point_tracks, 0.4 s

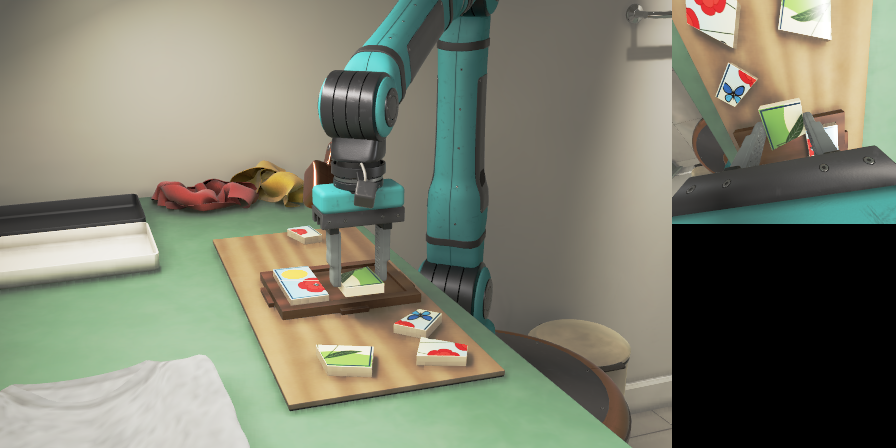R 30 65 1056, 1 95 31, -95 10 -28, 52. Camera 459, -1 -95 -31
0: (357.3, 184.9, 1.020)
1: (382.9, 269.3, 1.067)
2: (331.2, 275.6, 1.046)

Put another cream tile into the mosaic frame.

0: (371.1, 174.8, 1.067)
1: (393.2, 256.2, 1.113)
2: (347.8, 261.6, 1.094)
